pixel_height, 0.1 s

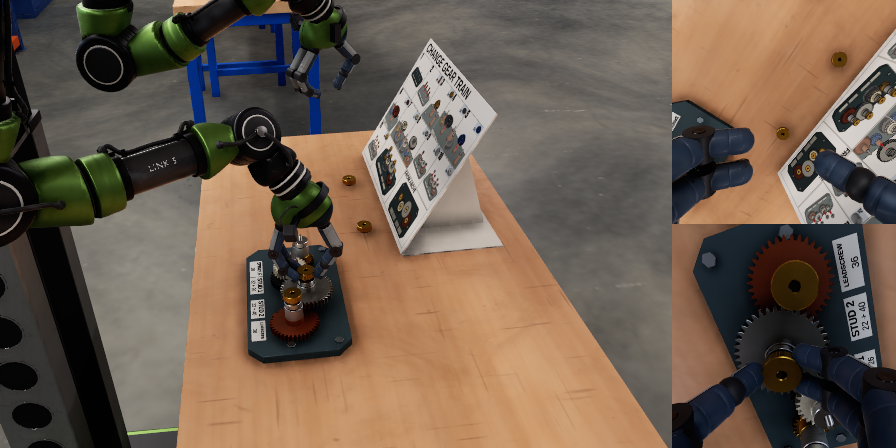R -61 614 842, 0 100 0, -100 0 8, 19, tips 0 -22 145, 12 15 146, -12 14 146. L -29 447 1157, 0 100 0, 80 0 61, 38, tips 0 28 130, 12 -27 130, -12 -27 131. Base. Camera 698, -1 53 85, 100 2 0

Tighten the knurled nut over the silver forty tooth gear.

R304268084500553499485t500512496i500491497m500492497 L324092252500500500499t500500500i500500500m500500500 B500500500
